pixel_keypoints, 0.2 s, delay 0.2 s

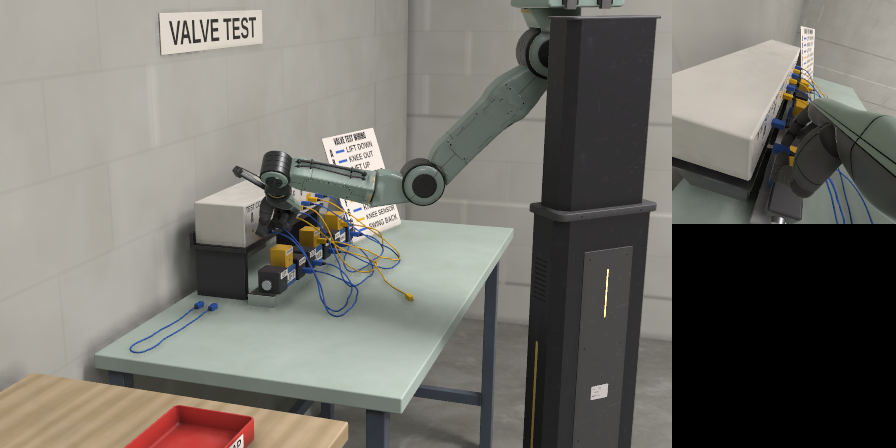R -177 28 2282, -32 86 41, 42 -26 87, 2, tips 24 40 129, 25 68 131, 8 55 75, -14 52 67. Base. Camera 748, -1 -97 -24

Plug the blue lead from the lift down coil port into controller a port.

R438453501424516503427513500t501509496i501491495m500499501r500500500 B500500500
